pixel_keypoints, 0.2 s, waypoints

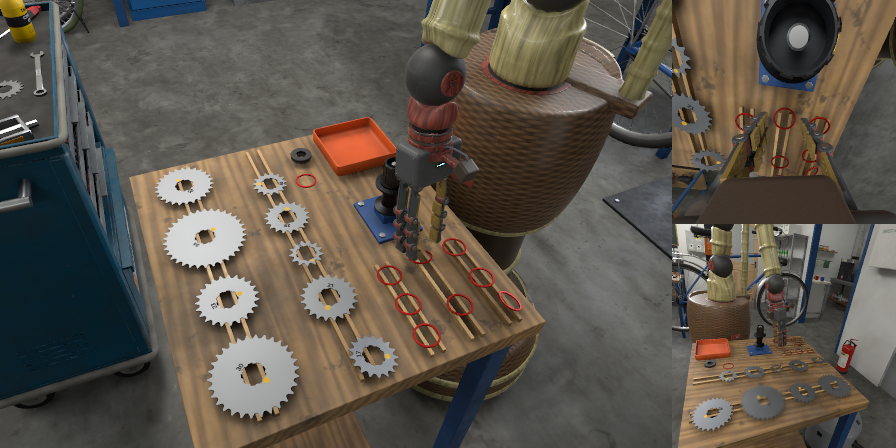R 144 23 853, 3 81 58, 83 -35 44, 50. Base. Camera 668, 3 -70 -71

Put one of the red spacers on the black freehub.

R587428507568533503598510505 B500500500
